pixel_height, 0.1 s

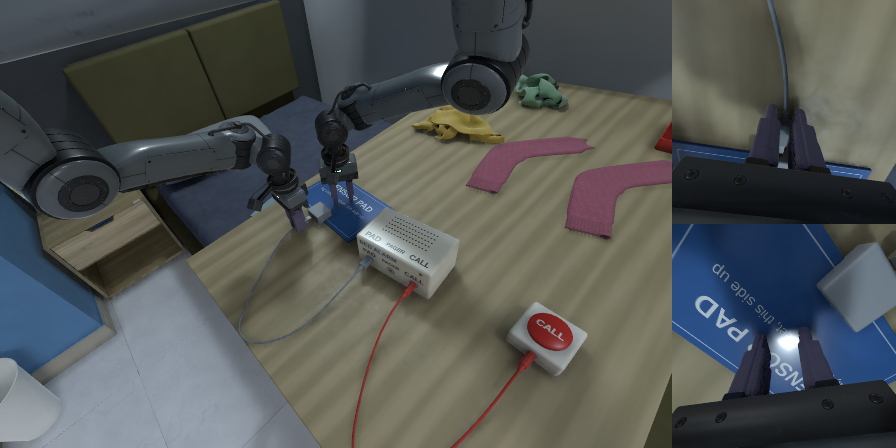R -62 541 648, 0 100 0, -100 0 -8, 32. L -181 537 560, 1 100 -1, -61 1 79, 15. Base. Camera 559, -11 70 71, 99 15 0

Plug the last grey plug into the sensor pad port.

R343199010501500500501 L298221024500500500485 B500500500
